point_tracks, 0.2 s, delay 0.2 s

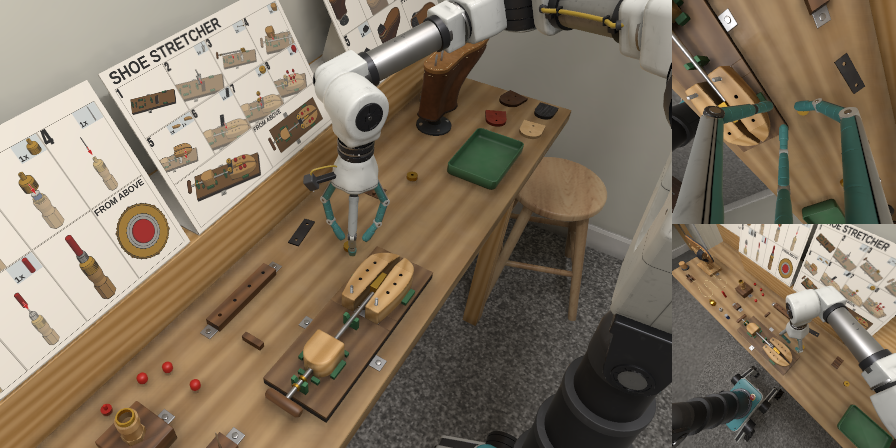R 32 31 1074, 0 72 69, 7 -69 72, 38, tips 0 -26 200, 22 12 199, -22 12 200. Base. Camera 835, 0 -72 -69
0: (353.6, 190.5, 0.991)
1: (351.4, 250.6, 1.053)
2: (353.0, 228.6, 1.095)
3: (0.000, -0.026, 0.200)
4: (0.022, 0.012, 0.199)
5: (-0.022, 0.012, 0.200)
base: (0.000, 0.000, 0.000)

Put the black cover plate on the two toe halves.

0: (350.0, 185.8, 0.989)
1: (348.5, 246.7, 1.051)
2: (349.3, 223.9, 1.094)
3: (0.000, -0.027, 0.199)
4: (0.023, 0.013, 0.199)
5: (-0.023, 0.013, 0.200)
